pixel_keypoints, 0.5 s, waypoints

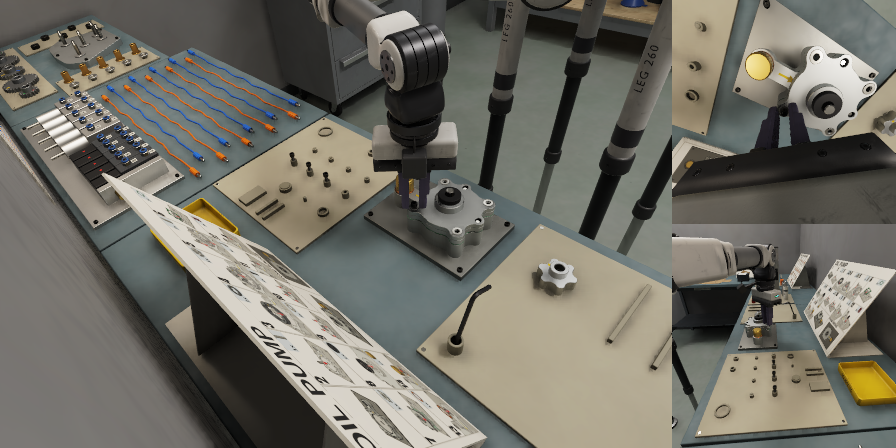R 119 -39 666, 13 69 71, 99 -1 -17, 15. Base. Camera 527, -13 -69 -71

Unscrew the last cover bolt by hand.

R576363499567455507587467490
